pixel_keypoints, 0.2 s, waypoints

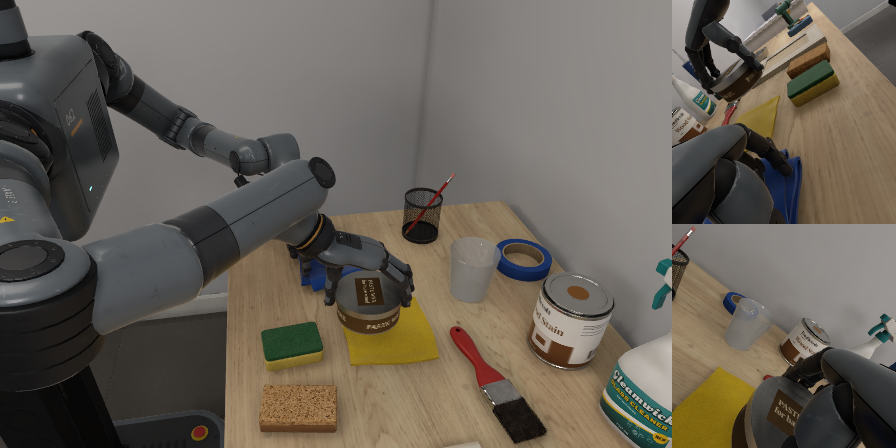R 49 108 789, 15 82 55, 99 -17 -2, 96, tips 16 -13 121, 29 105 124, 6 107 124, -18 102 121. L -69 73 1002, 3 87 49, -53 -40 75, 33, tips 17 -13 124, 27 -80 125, 6 -44 75, -13 -40 67. Camera 642, 0 -83 -55

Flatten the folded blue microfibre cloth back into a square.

R520508499496607499562590501t499521504i498482504m500493501r501493501 L463478505462548502471565505t500500500i500500500m500500500r500500500
